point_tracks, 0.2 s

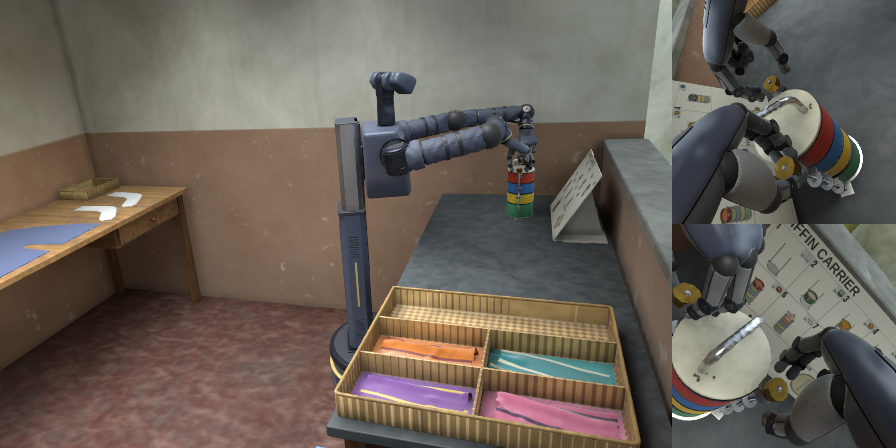R 768 -232 2250, 8 94 34, 98 -2 -17, 42, tips 15 19 124, 24 75 126, 6 75 125, -10 41 64, -22 40 57. L 823 -279 2370, 8 94 34, 25 -35 90, 16, tips 14 -30 124, 23 -60 125, 5 -63 125, -10 -43 56, -22 -42 51. Base. Camera 1630, -8 -94 -34
0: (519.5, 139.3, 2.209)
1: (510.6, 167.9, 2.255)
2: (526.0, 167.4, 2.245)
3: (0.015, 0.019, 0.124)
4: (0.024, 0.075, 0.126)
5: (0.006, 0.075, 0.125)
6: (-0.010, 0.041, 0.064)
7: (-0.022, 0.040, 0.057)
10: (522.4, 132.9, 2.329)
11: (521.1, 158.8, 2.387)
12: (521.6, 160.9, 2.354)
13: (0.014, -0.030, 0.124)
14: (0.023, -0.060, 0.125)
15: (0.005, -0.063, 0.125)
16: (-0.010, -0.043, 0.056)
17: (-0.022, -0.042, 0.051)
base: (0.000, 0.000, 0.000)

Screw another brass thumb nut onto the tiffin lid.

0: (519.9, 139.4, 2.208)
1: (511.5, 168.5, 2.245)
2: (525.5, 166.9, 2.253)
3: (0.015, 0.018, 0.124)
4: (0.024, 0.075, 0.125)
6: (-0.010, 0.041, 0.065)
7: (-0.022, 0.039, 0.059)
10: (522.6, 132.9, 2.329)
11: (521.4, 159.2, 2.380)
12: (521.7, 160.4, 2.361)
13: (0.014, -0.047, 0.118)
14: (0.022, -0.052, 0.122)
15: (0.005, -0.050, 0.120)
